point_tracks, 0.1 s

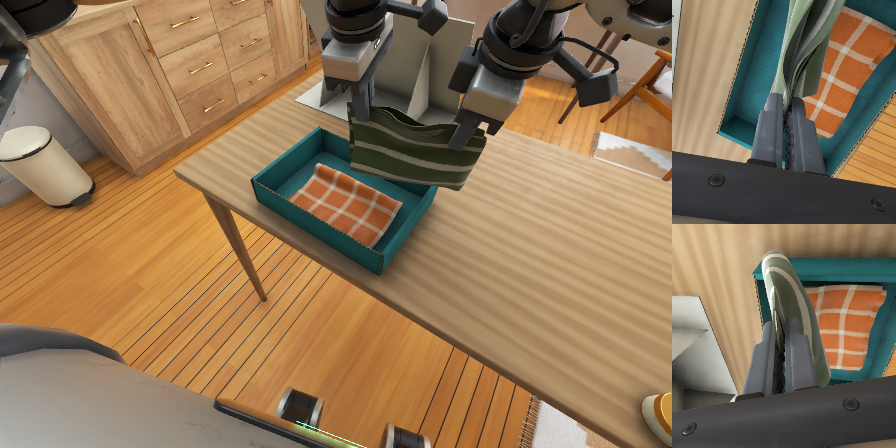R 174 -121 411, -3 40 92, -43 82 -37, 4. L 43 -175 450, 15 46 88, -44 82 -36, 4. Base. Head 17 53. Camera 463, 0 -61 -79
0: (507.1, 58.5, 0.301)
1: (461.1, 130.5, 0.415)
2: (456.4, 142.9, 0.406)
10: (356.9, 27.9, 0.345)
11: (360.0, 114.8, 0.446)
12: (366.4, 103.9, 0.455)
base: (0.000, 0.000, 0.000)
head: (0.301, 0.918)

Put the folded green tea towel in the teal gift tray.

0: (476.5, 53.0, 0.312)
1: (441.3, 123.9, 0.427)
2: (435.6, 134.7, 0.419)
10: (338.0, 21.7, 0.362)
11: (345.5, 106.3, 0.464)
12: (352.3, 96.5, 0.471)
head: (0.298, 0.919)
